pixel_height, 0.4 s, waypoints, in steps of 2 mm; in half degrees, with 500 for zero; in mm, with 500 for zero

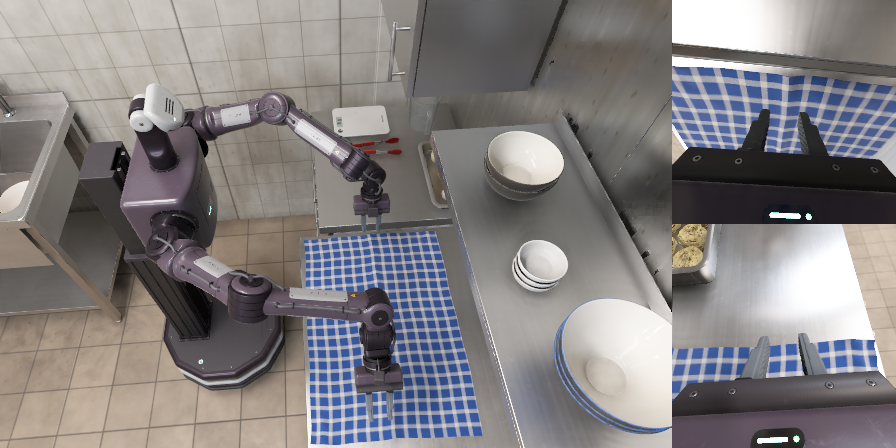R 90 1195 293, 5 72 -69, -100 -1 -8, 35. L 95 1245 888, 1 97 -26, 100 1 8, 34. Camera 2172, -1 81 59, 100 2 0

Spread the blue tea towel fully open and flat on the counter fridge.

R392421448500501500500 L369233445499501499500
